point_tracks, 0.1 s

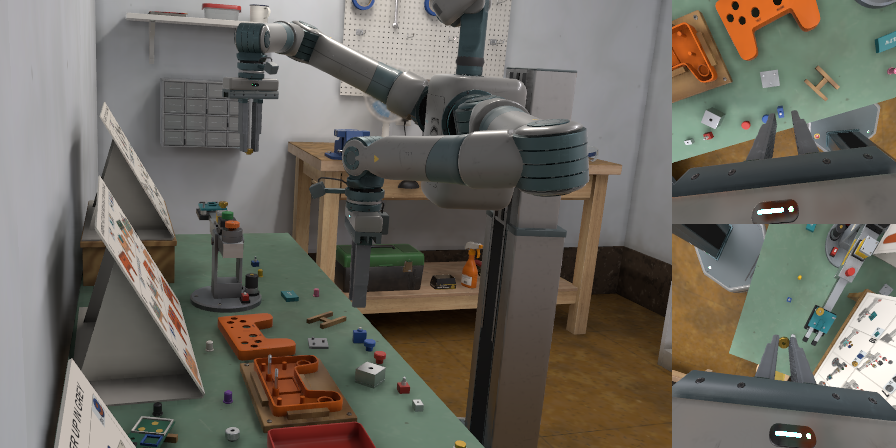R -214 -191 1745, -6 97 23, -85 8 -52, 19. L 39 134 1296, -6 97 23, -12 -23 96, 29. Base. Camera 503, 6 -97 -22
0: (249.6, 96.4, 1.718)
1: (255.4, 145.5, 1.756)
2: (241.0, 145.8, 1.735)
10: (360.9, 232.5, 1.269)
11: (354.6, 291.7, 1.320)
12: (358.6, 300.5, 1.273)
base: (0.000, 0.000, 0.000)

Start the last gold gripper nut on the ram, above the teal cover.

0: (240.3, 97.9, 1.648)
1: (242.4, 149.0, 1.683)
2: (235.8, 149.5, 1.668)
10: (364.2, 241.0, 1.264)
11: (357.6, 300.3, 1.314)
12: (361.9, 309.4, 1.267)
